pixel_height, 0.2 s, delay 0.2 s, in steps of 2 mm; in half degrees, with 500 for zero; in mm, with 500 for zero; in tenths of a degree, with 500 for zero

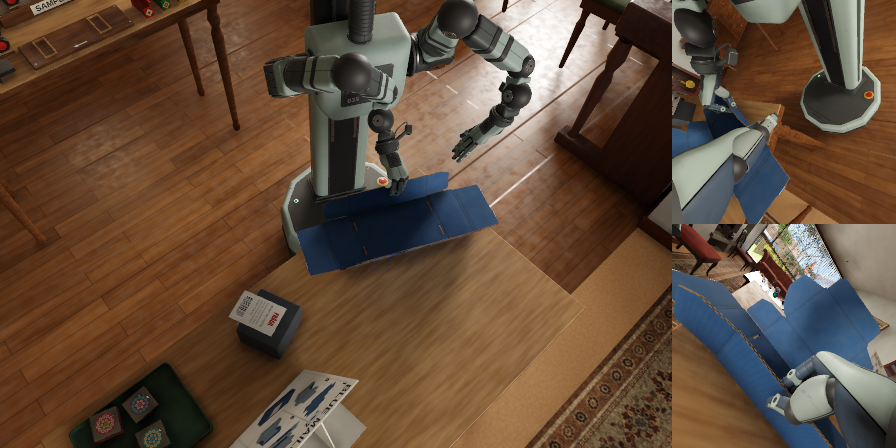R 189 1185 875, 7 98 -20, 34 -21 -92, 0, tips 12 31 104, 18 40 105, 3 40 105, -10 39 102. L 433 1135 996, 33 94 8, 91 -34 22, 25, tips 46 -87 63, 23 -120 82, 4 -129 86, -15 -122 82. Base. Camera 2017, 1 84 54, 100 -1 0

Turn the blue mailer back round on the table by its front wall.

R398190415503500501500t504537476i497478487m502488493r501493496 L477147438500495499501t501500501i500500500m501500500r499500499 B500500500
